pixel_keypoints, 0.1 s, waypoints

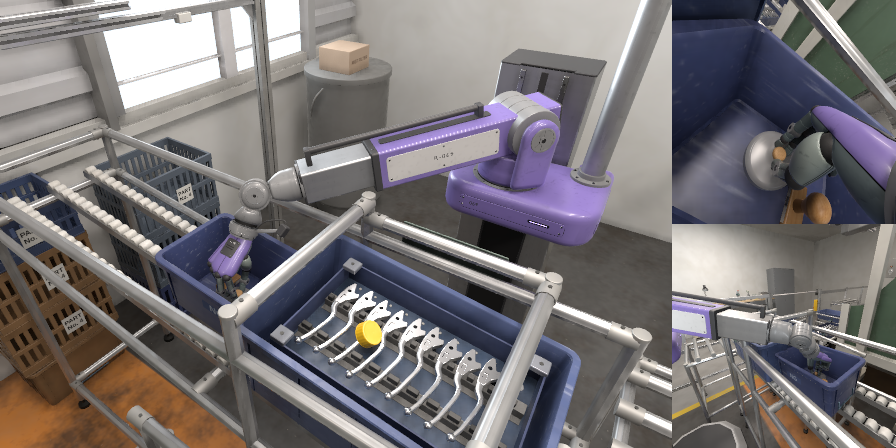R -225 155 1016, 0 78 62, -57 51 -64, 13, tips 15 33 122, 23 63 123, 6 60 123, -8 29 65, -16 31 57. Camera 1603, 0 -82 -57

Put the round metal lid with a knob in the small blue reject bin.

R393545505404599501398607508t501510497i499495499m500495499r500500499l500500501
